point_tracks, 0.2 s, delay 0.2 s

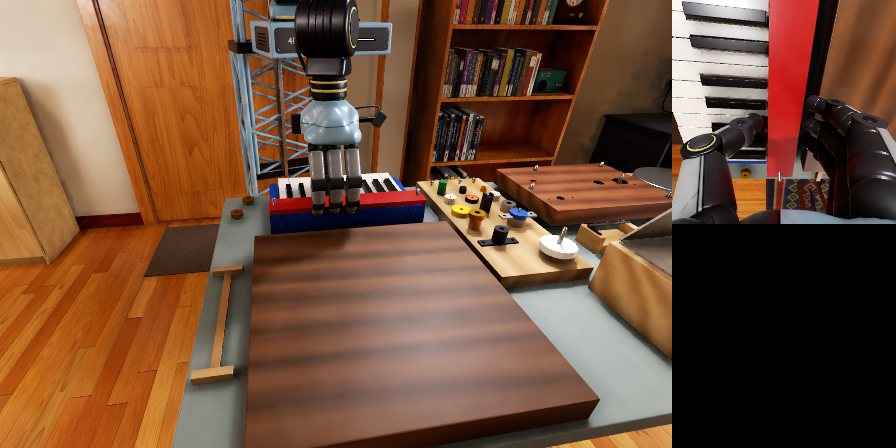R -11 -55 673, 1 88 47, 19 46 -87, 54, tips 0 -41 175, 30 37 178, 0 37 178, -30 36 178. Camera 337, 1 -86 -51
0: (328.3, 130.5, 0.617)
1: (326.1, 186.9, 0.705)
2: (332.9, 202.2, 0.641)
3: (0.000, -0.041, 0.175)
4: (0.030, 0.037, 0.178)
5: (0.000, 0.037, 0.178)
6: (-0.030, 0.036, 0.178)

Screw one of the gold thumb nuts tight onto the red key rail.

0: (328.6, 111.8, 0.601)
1: (326.2, 172.0, 0.689)
2: (333.2, 186.0, 0.625)
3: (0.000, -0.040, 0.176)
6: (-0.030, 0.038, 0.178)
